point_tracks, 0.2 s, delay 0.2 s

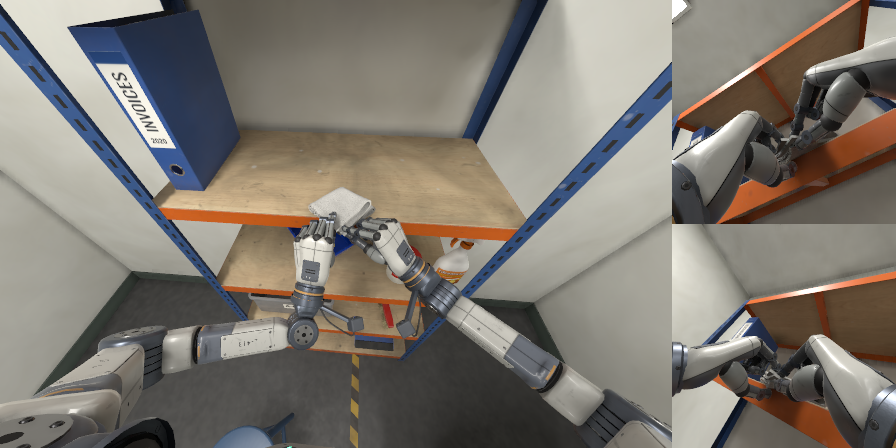R 26 15 471, -78 -30 55, -16 -75 -64, 0, tips 14 37 125, 16 52 126, 6 45 63, -10 43 56, -22 42 51. L -7 -1 493, 24 -69 69, 1 71 71, 13, tips 15 -26 124, 16 -66 126, 6 -43 75, -10 -40 66, -22 -39 60. Camera 1666, 0 -67 -74
0: (401.4, 251.6, 0.405)
1: (348.2, 233.8, 0.477)
2: (347.0, 226.8, 0.464)
3: (0.014, 0.037, 0.125)
4: (0.016, 0.052, 0.126)
5: (0.006, 0.045, 0.063)
6: (-0.010, 0.043, 0.056)
7: (-0.022, 0.042, 0.051)
10: (315.7, 267.2, 0.411)
11: (332.2, 227.6, 0.505)
12: (331.8, 216.9, 0.482)
13: (0.015, -0.026, 0.124)
14: (0.016, -0.066, 0.126)
15: (0.006, -0.043, 0.075)
16: (-0.010, -0.040, 0.066)
17: (-0.022, -0.039, 0.060)

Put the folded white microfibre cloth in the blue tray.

0: (401.5, 251.5, 0.405)
1: (348.2, 233.7, 0.477)
2: (347.0, 226.8, 0.464)
3: (0.017, 0.055, 0.118)
4: (0.019, 0.034, 0.118)
7: (-0.021, 0.041, 0.051)
10: (315.6, 266.0, 0.408)
11: (332.2, 224.9, 0.498)
12: (332.0, 217.4, 0.482)
13: (0.015, -0.033, 0.124)
14: (0.016, -0.057, 0.126)
17: (-0.021, -0.039, 0.060)
